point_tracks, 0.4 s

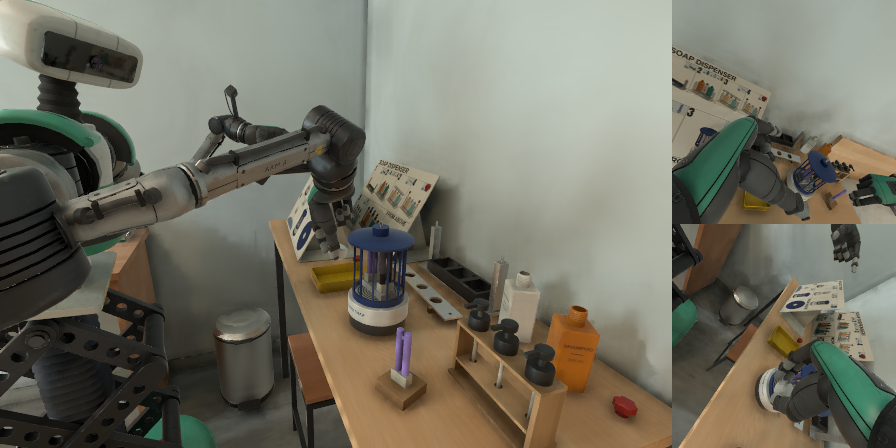R -8 41 588, 18 92 35, -25 -30 92, 20, tips 15 29 124, 23 61 125, 6 66 126, -10 41 59, -21 40 53. L -136 -194 878, 46 60 -66, -87 17 -46, 72, tips 15 12 123, 15 -106 124, 6 -44 74, -10 -40 67, -21 -39 60. Camera 442, 0 -95 -31
0: (316.1, 179.3, 0.547)
1: (332.9, 250.9, 0.570)
2: (327.4, 242.5, 0.607)
3: (0.015, 0.029, 0.124)
4: (0.023, 0.061, 0.125)
5: (0.006, 0.066, 0.126)
6: (-0.010, 0.041, 0.059)
7: (-0.021, 0.040, 0.053)
10: (266.6, 127.9, 0.957)
11: (264.5, 148.7, 0.857)
12: (298.3, 146.3, 0.899)
13: (0.015, 0.012, 0.123)
14: (0.015, -0.106, 0.124)
15: (0.006, -0.044, 0.074)
16: (-0.010, -0.040, 0.067)
17: (-0.021, -0.039, 0.060)

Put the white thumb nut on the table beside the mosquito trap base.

0: (317.2, 232.1, 0.571)
1: (337.3, 295.2, 0.602)
2: (334.7, 288.4, 0.625)
3: (0.015, 0.037, 0.123)
4: (0.023, 0.060, 0.125)
5: (0.006, 0.062, 0.125)
6: (-0.010, 0.041, 0.061)
7: (-0.021, 0.040, 0.055)
10: (266.8, 128.0, 0.957)
11: (264.8, 148.7, 0.858)
12: (298.5, 146.3, 0.900)
15: (0.006, -0.043, 0.075)
17: (-0.021, -0.039, 0.061)
